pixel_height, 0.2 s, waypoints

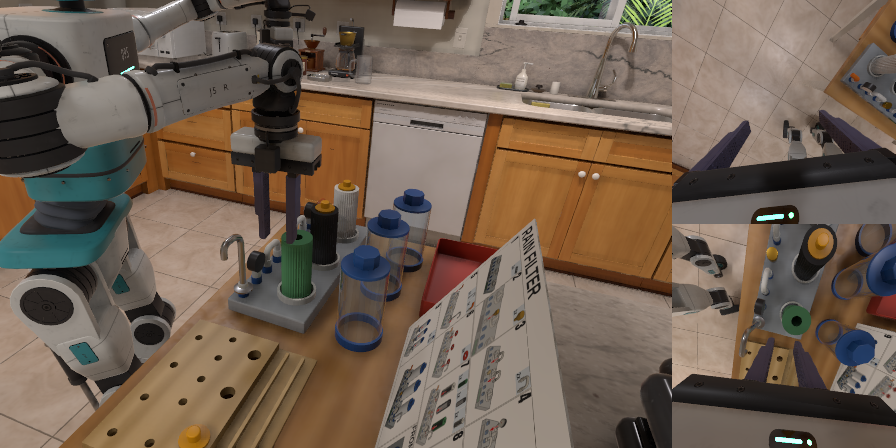R -77 350 618, 1 100 1, 97 0 -26, 36. L -145 241 1205, 0 100 0, 35 0 -94, 128. Base. Camera 536, 3 47 88, 100 -5 0

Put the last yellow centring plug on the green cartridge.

R261256166500500501500 L278091295500500500500 B500500500
